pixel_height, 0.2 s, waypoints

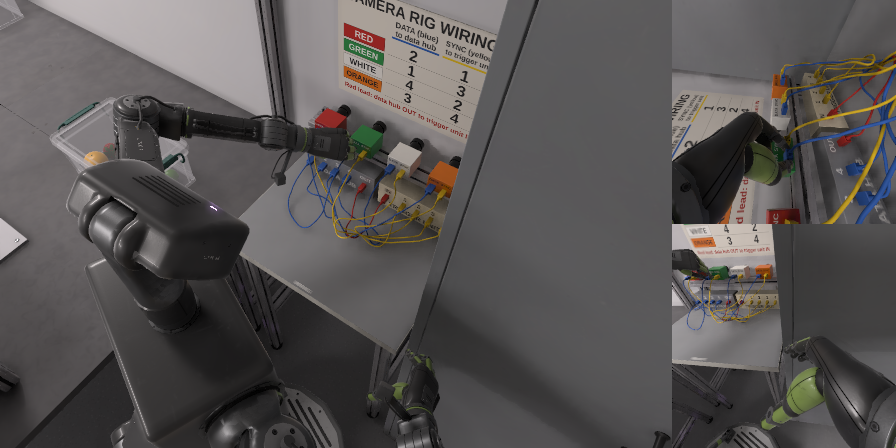R 101 950 313, -44 78 44, 71 0 70, 96, tips 15 -12 123, 21 106 124, 4 106 125, -13 107 122, -28 104 102. L 21 909 878, 45 69 56, -88 23 42, 3, tips 12 -34 124, 17 -59 125, 7 -45 63, -10 -43 56, -22 -42 51. Base. Camera 1085, -1 81 58, 100 1 0

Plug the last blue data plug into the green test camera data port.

R391374135500500500500 L349151177500501500497t506475490i503524489m500500500r500500500l501501500 B500500500
